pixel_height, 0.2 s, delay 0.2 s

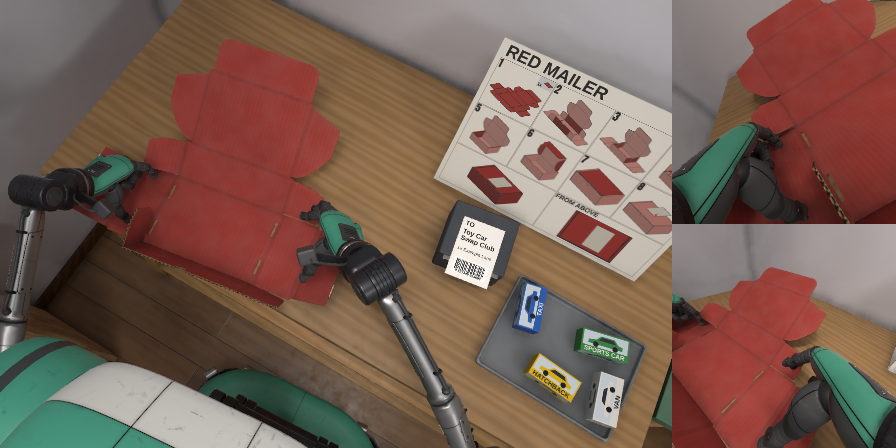R -37 879 282, -51 86 -1, 5 5 100, 96, tips 15 -12 123, 23 101 126, 6 107 125, -10 40 66, -22 39 59. L -365 945 401, 15 99 -7, -39 0 -92, 58, tips 15 3 124, 15 -96 125, 6 -44 74, -10 -40 66, -21 -39 60. Base. Camera 960, 1 94 34, 100 -2 0

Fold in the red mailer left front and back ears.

R320244081494528514499t500500500i500504499m500500500r500500499l500500500 L141197002500500499485t497487501i500501500r500500500l500500500 B500500500
